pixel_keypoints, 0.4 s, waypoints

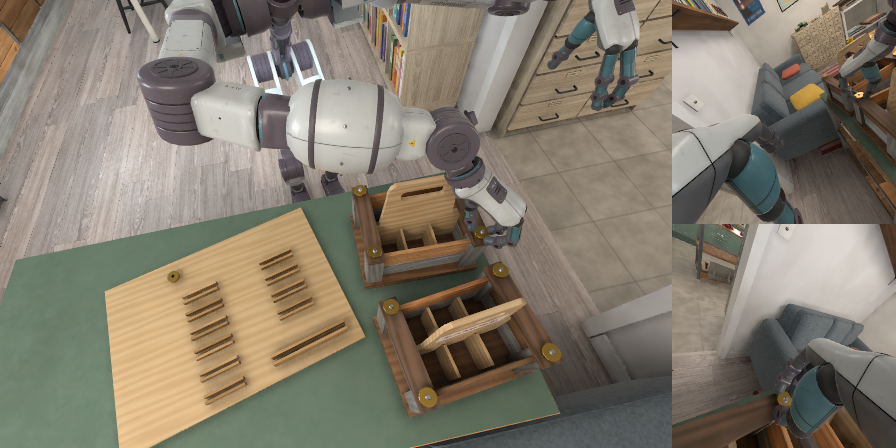R 308 11 677, 10 50 86, 80 48 -36, 17, tips 21 39 152, 34 73 154, 8 79 153. L 512 -304 684, 8 50 86, -34 -80 49, 119, tips 21 14 152, 30 -130 154, 6 -130 154. Camera 1523, -7 -50 -86

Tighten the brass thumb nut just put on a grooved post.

R665455497642500494648513497t504530489i497484494m500487494 L776198499717258500762316500
